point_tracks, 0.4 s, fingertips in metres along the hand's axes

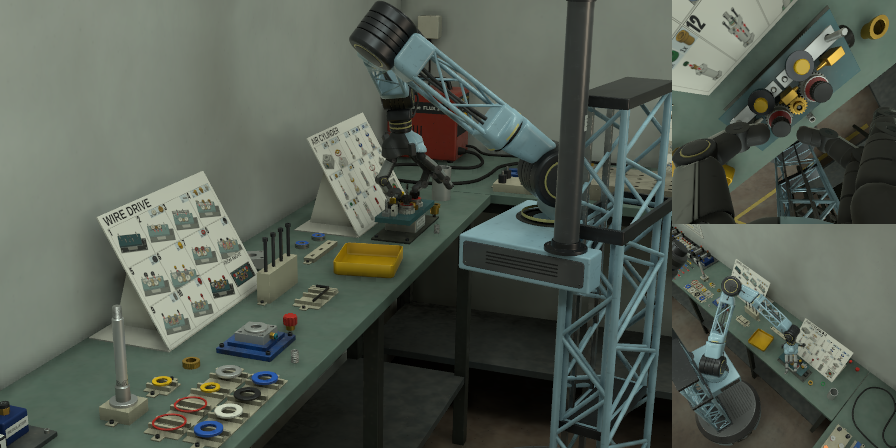R 194 -84 2724, 11 94 33, 91 -23 34, 32, tips 0 -29 158, 30 118 163, 0 26 160, -30 114 165. Base. Camera 809, -1 -96 -28
0: (402.1, 149.9, 2.684)
1: (397.7, 194.4, 2.715)
2: (414.6, 190.2, 2.733)
3 thumb: (0.000, -0.029, 0.158)
4 index: (0.030, 0.118, 0.163)
5 middle: (0.000, 0.026, 0.160)
6 ring: (-0.030, 0.114, 0.165)
base: (0.000, 0.000, 0.000)

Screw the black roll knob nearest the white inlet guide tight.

0: (404.6, 151.3, 2.672)
1: (402.9, 196.2, 2.702)
2: (409.2, 189.0, 2.744)
3 thumb: (0.000, -0.028, 0.158)
4 index: (0.030, 0.125, 0.157)
5 middle: (0.000, 0.027, 0.160)
6 ring: (-0.030, 0.124, 0.157)
